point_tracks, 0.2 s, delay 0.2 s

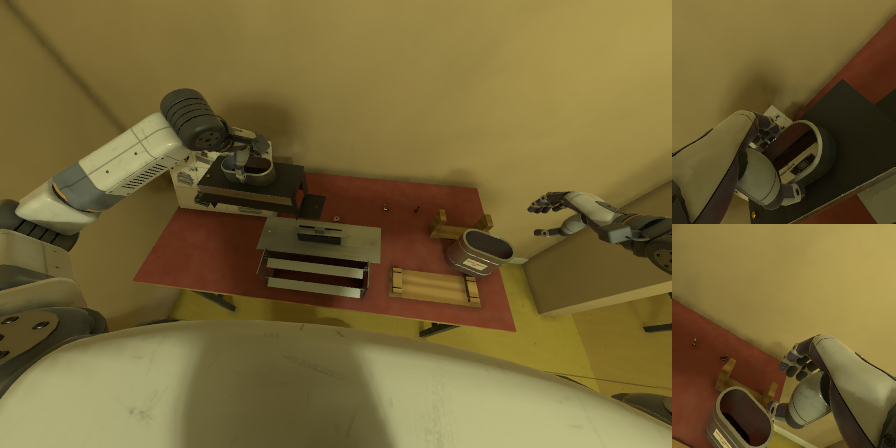R 480 -9 532, -16 28 95, 8 -95 30, 41, tips 15 19 124, 21 75 125, 4 75 125, -12 76 121, -28 77 109. L -226 -146 585, -17 52 84, -20 81 -55, 62, tips 15 -9 125, 21 -86 125, 4 -86 126, -12 -86 122, -27 -81 109. Base. Camera 777, 0 -53 -85
0: (602.5, 199.8, 0.419)
1: (539.8, 231.5, 0.523)
2: (534.9, 207.1, 0.541)
3: (0.015, 0.019, 0.124)
4: (0.021, 0.075, 0.125)
5: (0.004, 0.075, 0.125)
6: (-0.012, 0.076, 0.121)
7: (-0.028, 0.077, 0.109)
10: (239.5, 126.6, 0.484)
11: (241.5, 178.1, 0.562)
12: (254.5, 157.0, 0.607)
13: (0.015, -0.009, 0.125)
14: (0.021, -0.086, 0.125)
15: (0.004, -0.086, 0.126)
16: (-0.012, -0.086, 0.122)
17: (-0.027, -0.081, 0.109)
base: (0.000, 0.000, 0.000)

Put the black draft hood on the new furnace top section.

0: (603.2, 200.3, 0.418)
1: (540.2, 231.8, 0.522)
2: (535.4, 207.3, 0.540)
4: (0.021, 0.076, 0.126)
7: (-0.028, 0.078, 0.109)
10: (288.9, 140.6, 0.479)
11: (284.3, 188.2, 0.562)
12: (293.3, 170.2, 0.598)
13: (0.016, -0.052, 0.114)
14: (0.020, -0.062, 0.122)
15: (0.004, -0.073, 0.123)
16: (-0.012, -0.080, 0.122)
17: (-0.028, -0.080, 0.109)
